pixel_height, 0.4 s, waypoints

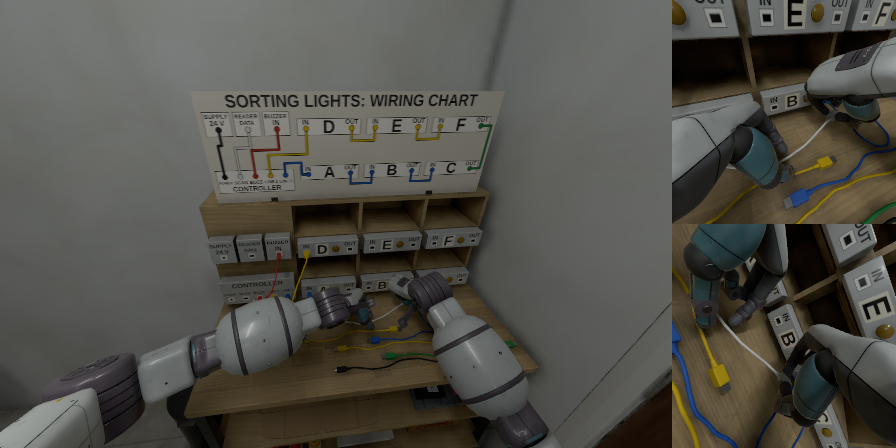R 241 640 615, 37 88 30, -50 -8 86, 4, tips 24 40 133, 27 73 136, 9 55 85. L 110 663 557, 49 87 1, 1 0 -100, 11, tips 21 -36 153, 23 -80 155, 9 -54 93. Base. Head 0 29. Camera 695, 0 48 88, 100 0 0

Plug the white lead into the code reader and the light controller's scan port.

R405300055500501501498t500503499i500497499m500500499 L369319032499500499492t500494500i501506500m500500500 B500500500
